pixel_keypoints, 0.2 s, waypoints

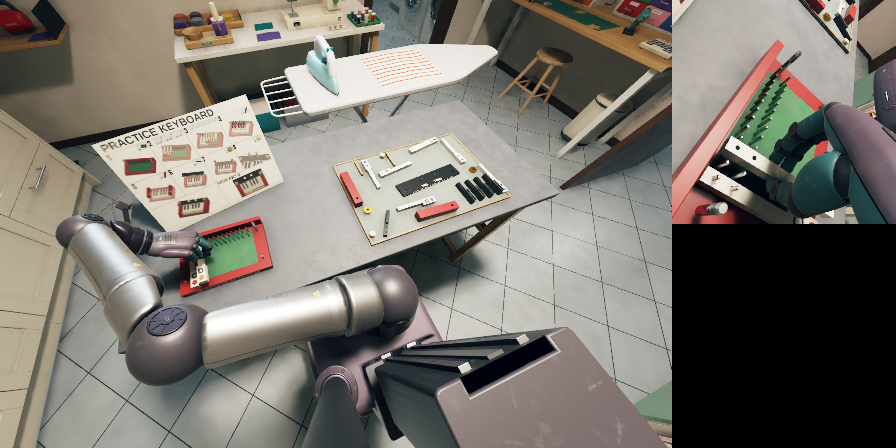R -397 87 651, 3 56 83, 94 -31 17, 9, tips 15 33 124, 23 57 125, 7 57 125, -10 43 56, -22 42 51. Base. Head -20 60. Camera 666, 0 -50 -87

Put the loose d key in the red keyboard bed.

R338513509360547508368543506t501510497i499497499m499495498r500500500l500500500 B500500500
